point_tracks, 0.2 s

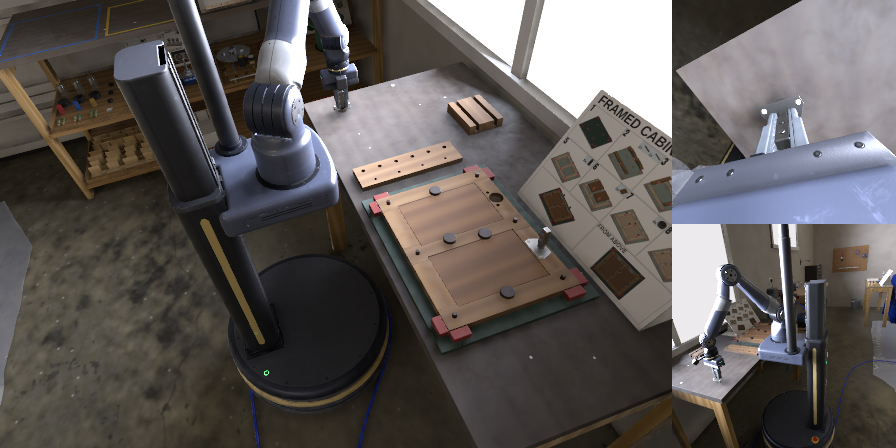R 20 -395 1455, 11 67 74, 97 -22 6, 15. Base. Camera 846, -10 -67 -74
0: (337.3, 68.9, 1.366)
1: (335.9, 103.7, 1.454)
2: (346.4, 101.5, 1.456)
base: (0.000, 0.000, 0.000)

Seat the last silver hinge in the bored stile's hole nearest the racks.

0: (338.6, 63.0, 1.347)
1: (339.4, 98.2, 1.435)
2: (345.4, 96.9, 1.436)
